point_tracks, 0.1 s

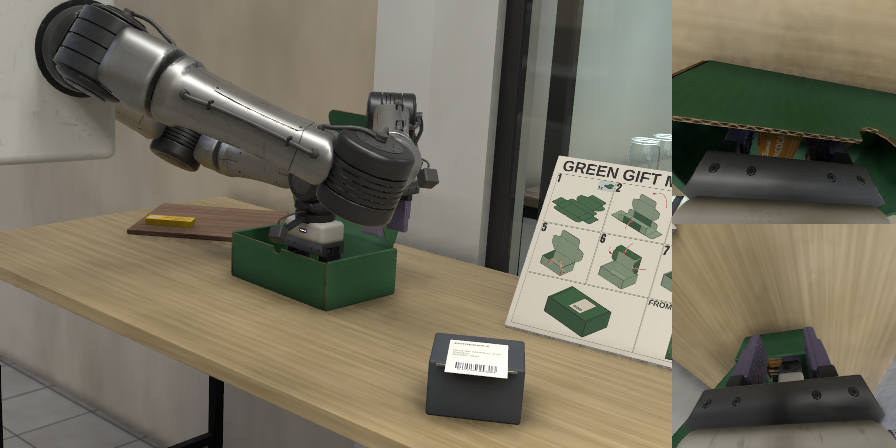R 78 2 1576, -4 97 24, -72 13 -68, 46. L -40 91 1733, -5 97 23, -68 -20 70, 61. Base. Camera 532, 4 -97 -24
0: (388.3, 148.9, 1.548)
1: (398.2, 221.3, 1.598)
2: (369.6, 226.9, 1.554)
10: (314.7, 208.3, 1.706)
11: (296.5, 270.3, 1.762)
12: (327.8, 281.3, 1.705)
base: (0.000, 0.000, 0.000)

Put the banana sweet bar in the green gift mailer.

10: (314.6, 202.0, 1.703)
11: (296.4, 264.3, 1.759)
12: (327.7, 275.2, 1.702)
